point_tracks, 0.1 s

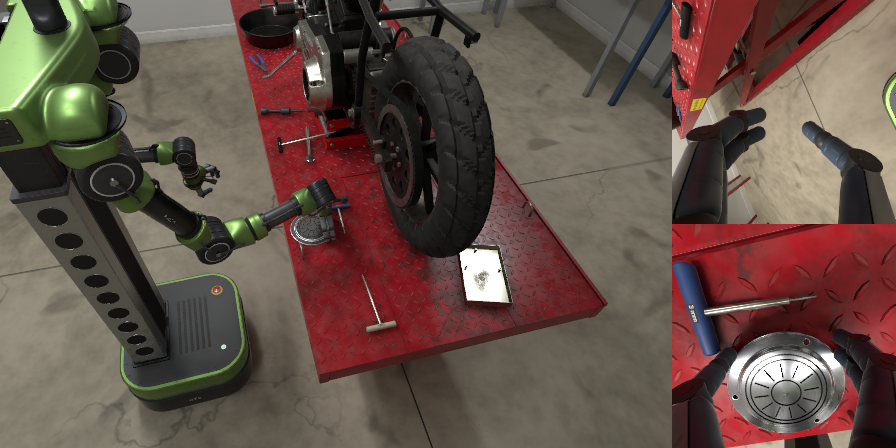R -29 1 1544, 12 64 76, 15 74 -65, 107, tips 0 -62 146, 12 60 147, -12 63 146. L -464 -156 1667, 23 5 97, -31 95 2, 39, tips 0 29 145, 12 -28 147, -12 -28 147. Base. Camera 1906, 2 -65 -76
0: (321.5, 199.8, 1.453)
1: (324.2, 210.2, 1.585)
2: (329.2, 237.4, 1.502)
3: (0.000, -0.062, 0.146)
4: (0.012, 0.060, 0.147)
5: (-0.012, 0.063, 0.146)
10: (193.6, 176.3, 1.550)
11: (208.5, 188.8, 1.667)
12: (213.4, 173.7, 1.666)
13: (0.000, 0.029, 0.145)
14: (0.012, -0.028, 0.147)
15: (-0.012, -0.028, 0.147)
base: (0.000, 0.000, 0.000)

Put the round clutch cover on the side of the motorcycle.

0: (313.6, 200.0, 1.456)
1: (316.8, 210.7, 1.588)
2: (321.3, 237.3, 1.506)
4: (0.012, 0.061, 0.147)
5: (-0.012, 0.060, 0.147)
10: (193.6, 176.3, 1.550)
11: (208.5, 188.9, 1.667)
12: (213.4, 173.6, 1.666)
14: (0.012, -0.027, 0.147)
15: (-0.012, -0.027, 0.147)
